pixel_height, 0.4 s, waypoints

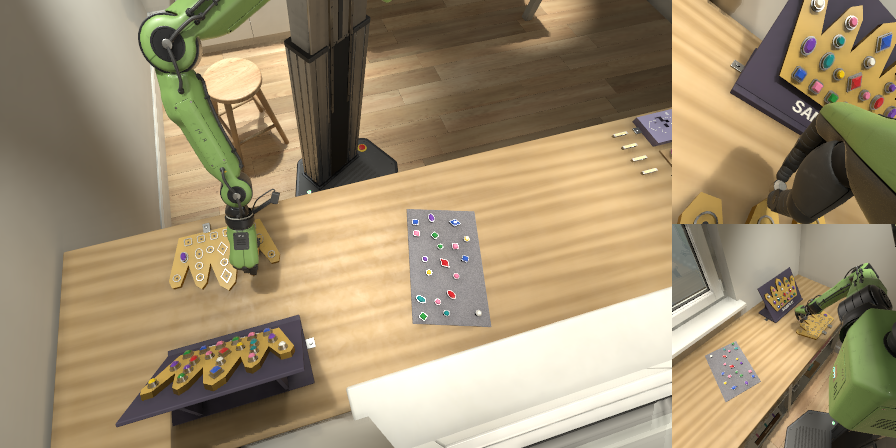R -209 820 261, -8 100 -4, 8 -4 -100, 3, tips 15 35 124, 15 61 125, 7 44 63, -10 42 56. Base. Camera 882, 0 91 42, 100 0 0

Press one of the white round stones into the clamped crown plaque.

R223259058508512500497t501510497i502491497m500500500r500499500 B500500500
